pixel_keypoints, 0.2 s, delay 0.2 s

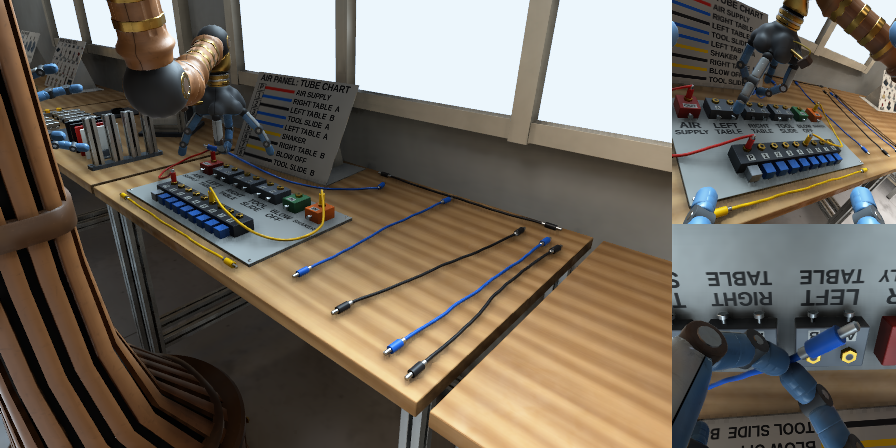R -302 -199 1304, 1 90 45, 1 -45 90, 0, tips 0 -8 165, 121 0 174, 0 10 165, -121 0 174. L -663 -279 1169, 98 -10 16, 4 -71 -70, 195, tips 0 110 179, 110 0 179, 0 -109 179, -109 0 179. Camera 505, 0 -90 -44

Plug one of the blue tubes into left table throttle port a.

R375336471380405469381399475t500506496i500500500m500492495r500500500 L180335500t500501500i500500500m500500500r499500500
